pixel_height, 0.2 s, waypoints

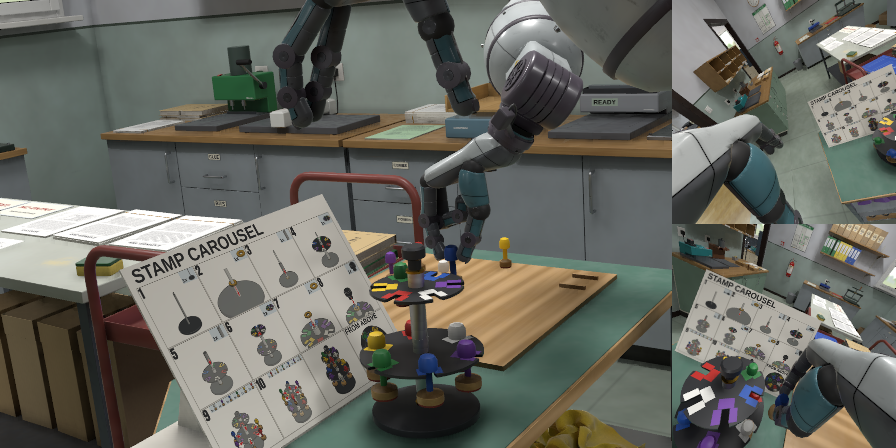R 130 376 1269, -12 98 -13, -78 -1 63, 5, tips 21 40 153, 24 77 155, 9 54 80. L 31 102 816, 0 100 0, 93 -1 -37, 119, tips 21 14 152, 30 -130 154, 6 -130 154. Base. Camera 590, -2 25 97, 100 10 0

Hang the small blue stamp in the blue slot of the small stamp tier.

R447252210500500500495t501506499i501494499m500502499 L383098489500500500500 B500500500
